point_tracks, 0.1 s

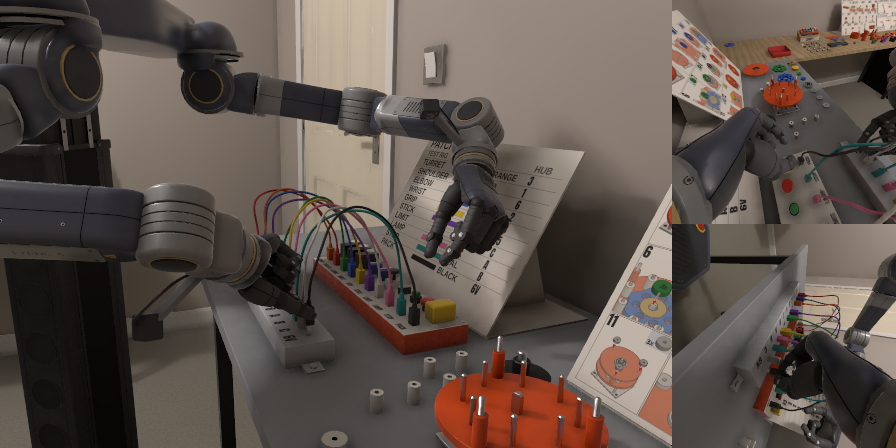R -42 107 649, 73 55 41, -35 -20 91, 0, tips 15 37 124, 16 59 125, 7 45 63, -10 43 56, -22 41 51. L 138 39 681, -53 85 -1, -35 -21 91, 10, tips 15 -29 124, 16 -65 125, 6 -43 74, -10 -40 66, -22 -39 59. Base. Camera 316, 0 -98 -22
0: (225.2, 257.8, 0.600)
1: (304.5, 310.2, 0.640)
2: (299.9, 304.5, 0.658)
3: (0.015, 0.037, 0.124)
4: (0.016, 0.059, 0.125)
5: (0.007, 0.045, 0.063)
6: (-0.010, 0.043, 0.056)
7: (-0.022, 0.041, 0.051)
10: (486.1, 176.4, 0.683)
11: (432.6, 249.3, 0.695)
12: (444.7, 255.1, 0.668)
13: (0.015, -0.029, 0.124)
14: (0.016, -0.065, 0.125)
15: (0.006, -0.043, 0.074)
16: (-0.010, -0.040, 0.066)
17: (-0.022, -0.039, 0.059)
base: (0.000, 0.000, 0.000)

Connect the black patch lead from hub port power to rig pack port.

0: (224.9, 259.9, 0.599)
1: (304.3, 312.2, 0.639)
2: (299.6, 306.5, 0.657)
3: (0.016, 0.045, 0.122)
4: (0.017, 0.050, 0.122)
7: (-0.021, 0.041, 0.051)
10: (486.1, 176.4, 0.683)
11: (432.6, 249.4, 0.695)
12: (444.6, 255.1, 0.668)
14: (0.016, -0.064, 0.125)
15: (0.006, -0.044, 0.074)
16: (-0.010, -0.040, 0.065)
